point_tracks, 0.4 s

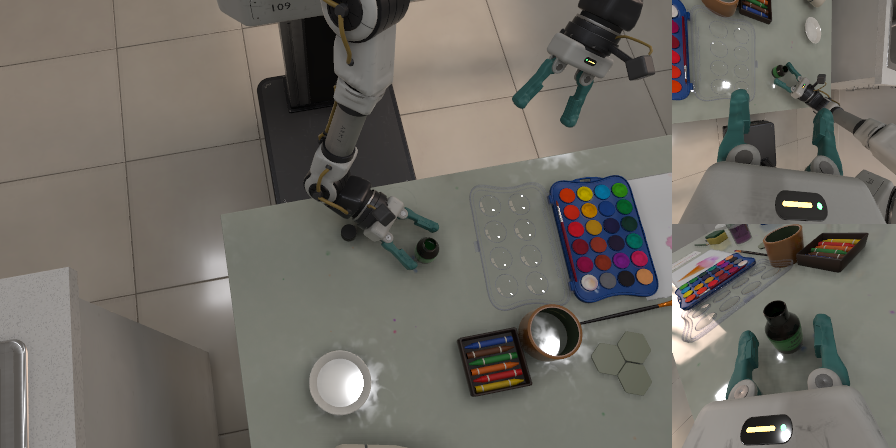R 143 35 941, 82 56 13, -52 81 -27, 62. L 288 -159 758, -39 80 46, -90 -23 -38, 72. Camera 938, 0 -31 -95
0: (361.8, 203.4, 0.926)
1: (430.3, 224.0, 0.952)
2: (407.2, 263.6, 0.930)
10: (599.0, 23.0, 0.703)
11: (519.5, 96.7, 0.741)
12: (570.0, 117.3, 0.776)

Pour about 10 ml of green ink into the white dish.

0: (371.3, 209.3, 0.927)
1: (439.2, 229.9, 0.954)
2: (416.3, 269.5, 0.932)
10: (599.0, 22.8, 0.704)
11: (519.6, 96.6, 0.741)
12: (570.1, 117.1, 0.776)
